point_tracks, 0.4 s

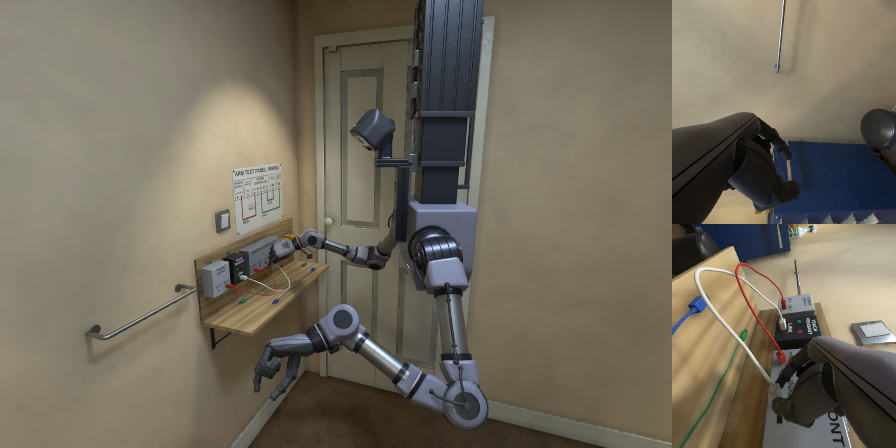R -304 183 1676, -65 58 49, -62 -2 -79, 3, tips 14 34 124, 21 59 125, 5 45 63, -12 43 56, -28 40 50. L -153 362 776, -39 79 -47, 92 29 -27, 16, tips 15 -25 124, 22 -68 126, 5 -43 74, -11 -40 66, -27 -38 59. Base. Camera 1532, 0 -97 -24
0: (285.4, 247.8, 1.617)
1: (272.5, 261.5, 1.685)
2: (268.9, 261.8, 1.667)
3: (0.014, 0.034, 0.124)
4: (0.021, 0.059, 0.125)
5: (0.005, 0.045, 0.063)
6: (-0.012, 0.043, 0.056)
7: (-0.028, 0.040, 0.050)
10: (289.6, 336.7, 0.833)
11: (272.0, 391.8, 0.771)
12: (258.0, 385.0, 0.781)
13: (0.015, -0.025, 0.124)
14: (0.022, -0.068, 0.126)
15: (0.005, -0.043, 0.074)
16: (-0.011, -0.040, 0.066)
17: (-0.027, -0.038, 0.059)
base: (0.000, 0.000, 0.000)

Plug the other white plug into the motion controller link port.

0: (282.9, 243.2, 1.607)
1: (267.6, 258.2, 1.660)
2: (264.7, 258.5, 1.642)
3: (0.018, 0.049, 0.119)
4: (0.020, 0.044, 0.119)
5: (0.005, 0.044, 0.063)
7: (-0.027, 0.040, 0.051)
10: (289.6, 336.7, 0.833)
11: (272.0, 391.8, 0.771)
12: (257.9, 385.0, 0.781)
15: (0.005, -0.044, 0.074)
